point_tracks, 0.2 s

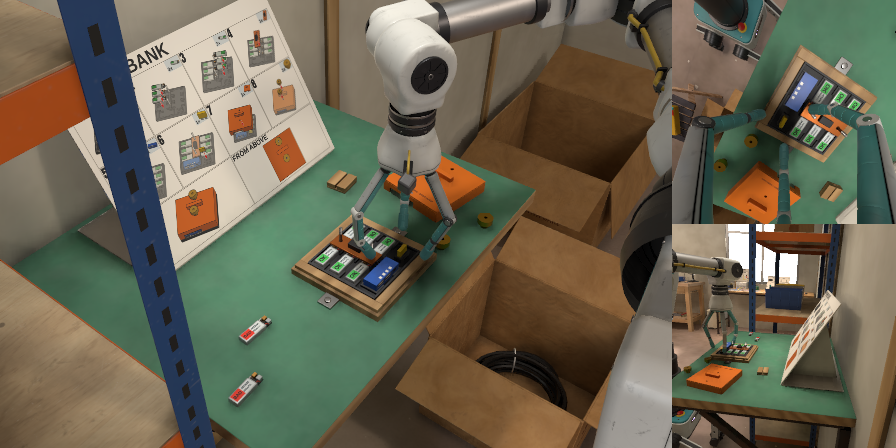R 96 26 1008, 0 75 66, -80 -39 45, 71, tips 0 -38 199, 44 23 198, -32 19 199. Camera 1582, -1 -75 -66
0: (406.1, 175.3, 0.929)
1: (427.5, 253.4, 0.988)
2: (375.1, 228.3, 1.029)
3: (0.000, -0.038, 0.199)
4: (0.044, 0.023, 0.198)
5: (-0.032, 0.019, 0.199)

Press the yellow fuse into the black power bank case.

0: (409.7, 159.3, 0.923)
1: (442.0, 244.0, 0.974)
2: (368.5, 209.5, 1.031)
3: (0.000, -0.055, 0.199)
4: (0.063, 0.038, 0.196)
5: (-0.047, 0.028, 0.199)
